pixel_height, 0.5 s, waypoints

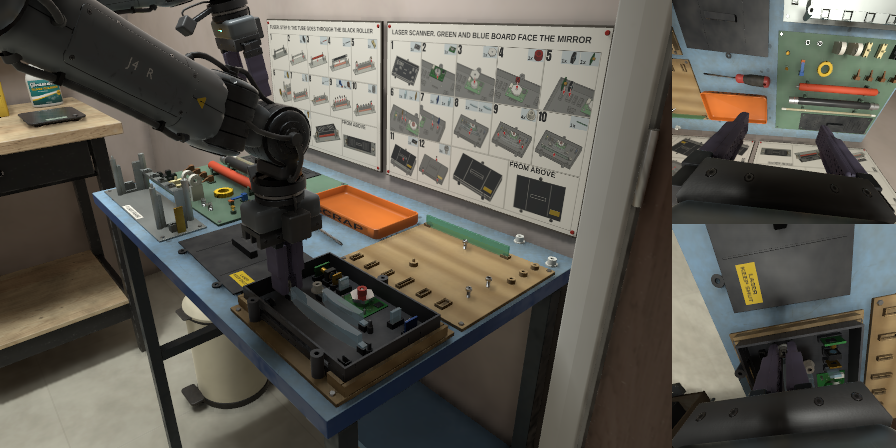R -80 357 601, 0 100 0, 79 0 62, 12. L -164 150 956, 16 98 10, -53 0 85, 94. Base. Camera 385, -1 41 91, 100 3 0

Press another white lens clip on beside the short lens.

R286279028500499500515 L250086236 B500499500
